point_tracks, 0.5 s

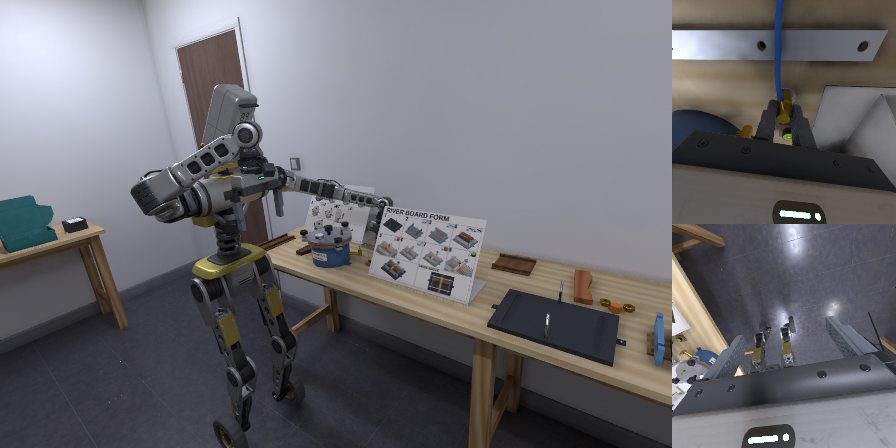R -188 -14 887, 8 94 33, -64 30 -71, 110. L 201 113 1615, -9 98 20, 60 21 -77, 20. Base. Camera 699, -9 -94 -33
0: (253.0, 170.7, 0.848)
1: (279.9, 210.5, 0.933)
2: (239.3, 225.6, 0.841)
10: (381.7, 222.1, 1.591)
11: (381.6, 248.7, 1.599)
12: (375.5, 246.4, 1.630)
base: (0.000, 0.000, 0.000)

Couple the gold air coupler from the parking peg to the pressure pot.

0: (252.8, 170.6, 0.847)
1: (279.7, 210.4, 0.933)
2: (239.1, 225.5, 0.841)
10: (381.6, 217.8, 1.584)
11: (380.0, 244.0, 1.599)
12: (377.0, 242.9, 1.615)
